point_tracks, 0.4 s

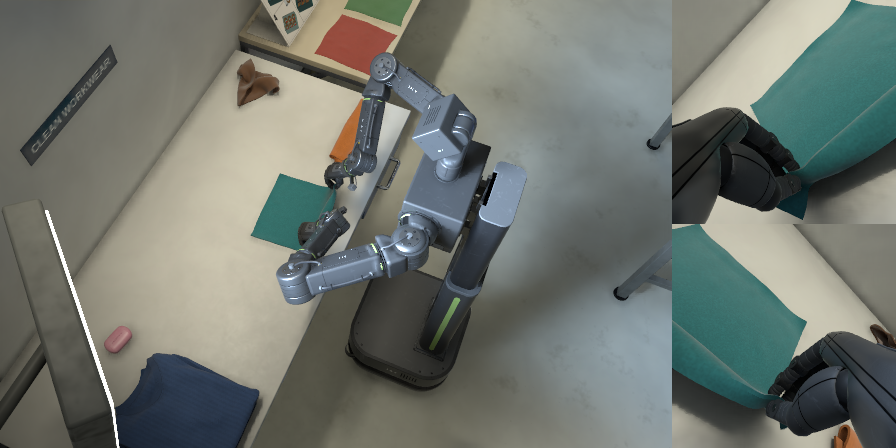R -6 -129 2095, 3 50 86, -93 -30 20, 1, tips 13 33 104, 18 46 105, 4 45 105, -11 40 102, -23 42 92. L -82 49 2010, 3 50 86, 93 30 -20, 0, tips 12 -34 103, 18 -47 106, 3 -46 105, -11 -40 102, -24 -42 92. Base. Camera 2641, 3 -49 -87
0: (332.3, 164.8, 1.991)
1: (336.1, 186.2, 2.093)
2: (330.5, 184.5, 2.097)
3: (0.013, 0.033, 0.104)
4: (0.018, 0.046, 0.105)
5: (0.004, 0.045, 0.105)
6: (-0.011, 0.040, 0.102)
7: (-0.023, 0.042, 0.092)
10: (307.5, 219.1, 1.907)
11: (312.7, 238.8, 2.008)
12: (307.0, 236.9, 2.012)
13: (0.012, -0.034, 0.103)
14: (0.018, -0.047, 0.106)
15: (0.003, -0.046, 0.105)
16: (-0.011, -0.040, 0.102)
17: (-0.024, -0.042, 0.092)
base: (0.000, 0.000, 0.000)

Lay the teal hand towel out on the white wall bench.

0: (315.9, 158.2, 1.995)
1: (323.9, 180.4, 2.093)
2: (318.5, 179.3, 2.098)
3: (0.015, 0.051, 0.096)
4: (0.017, 0.034, 0.100)
5: (0.004, 0.040, 0.103)
6: (-0.011, 0.041, 0.102)
10: (294.0, 213.6, 1.908)
11: (303.4, 234.2, 2.005)
12: (297.8, 232.9, 2.011)
13: (0.015, -0.052, 0.095)
14: (0.017, -0.034, 0.101)
15: (0.004, -0.041, 0.103)
16: (-0.011, -0.041, 0.102)
